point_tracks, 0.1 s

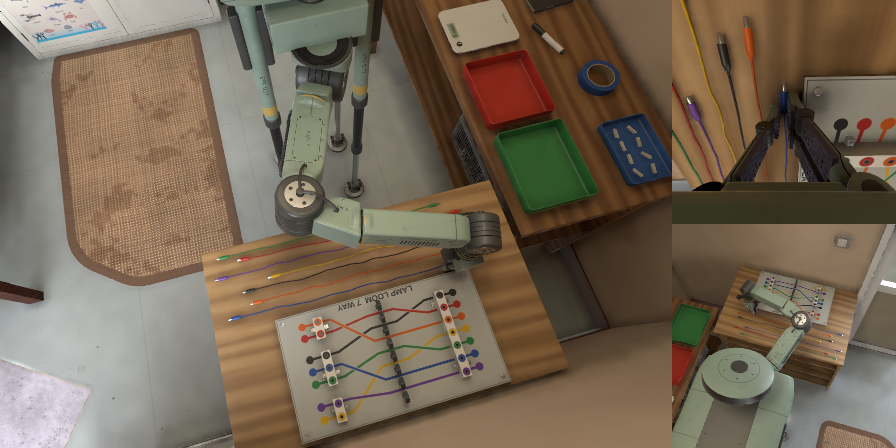R 287 97 1043, 0 32 95, 24 92 -31, 7. Base. Camera 1038, 0 -32 -95
0: (462.9, 249.1, 0.929)
1: (447.2, 256.2, 1.047)
2: (450.7, 266.6, 1.039)
base: (0.000, 0.000, 0.000)

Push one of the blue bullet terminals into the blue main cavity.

0: (468.0, 248.2, 0.903)
1: (450.2, 256.5, 1.020)
2: (453.8, 266.3, 1.012)
